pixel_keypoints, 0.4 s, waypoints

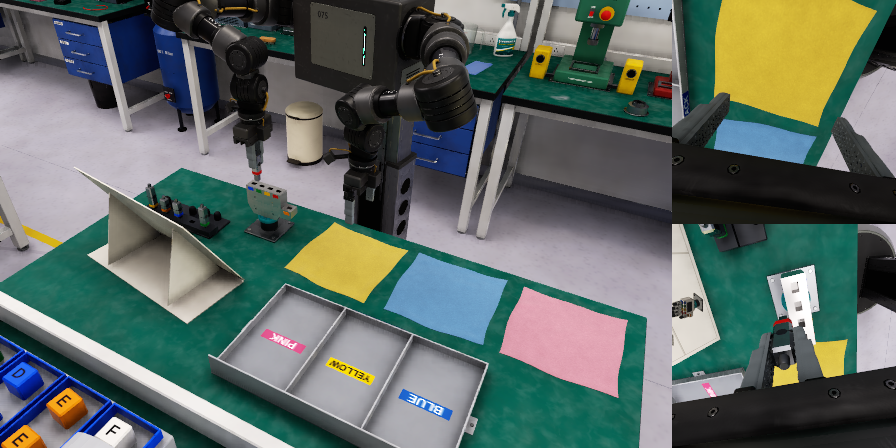R -217 -170 1389, -1 81 59, 47 -52 71, 21. L 62 -43 1317, -2 81 59, 47 -52 72, 110. Base. Camera 924, 1 -81 -59

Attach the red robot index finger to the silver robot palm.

R436352503437415508441411498 L525413500
